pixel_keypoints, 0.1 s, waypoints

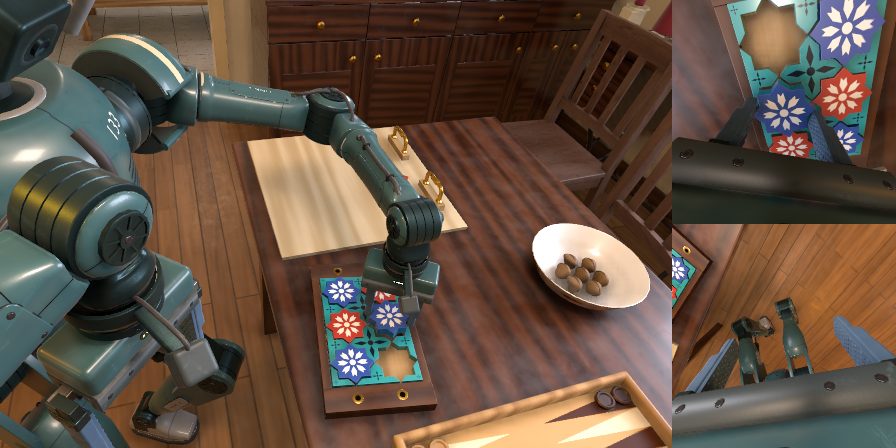R -168 147 428, -8 73 68, -42 60 -68, 110. L 92 149 792, -8 73 68, -96 -24 14, 62. Base. Camera 701, 8 -73 -68

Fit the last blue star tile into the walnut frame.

R284620500360659500262838500 L565563504531624503574641504 B500500500
